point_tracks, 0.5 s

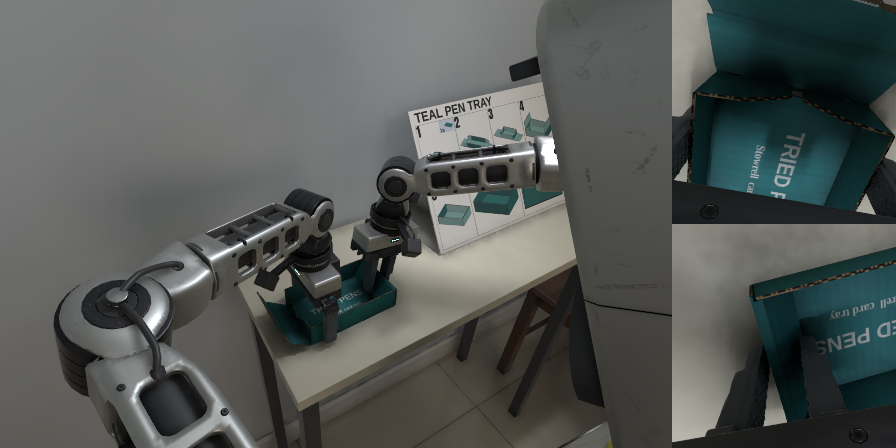R 75 106 724, -12 85 51, -85 17 -49, 24. L -38 155 678, 1 82 58, -51 -49 71, 103. Base. Camera 529, -1 -82 -58
0: (386.9, 225.1, 0.663)
1: (384.4, 277.0, 0.735)
2: (365.3, 282.8, 0.713)
10: (309.9, 259.2, 0.609)
11: (297.6, 290.0, 0.722)
12: (330.7, 336.2, 0.635)
base: (0.000, 0.000, 0.000)

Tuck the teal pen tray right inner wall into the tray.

0: (380.1, 226.7, 0.658)
1: (383.1, 275.9, 0.733)
2: (369.8, 281.7, 0.721)
10: (310.4, 261.0, 0.612)
11: (298.6, 292.0, 0.723)
12: (330.8, 337.0, 0.638)
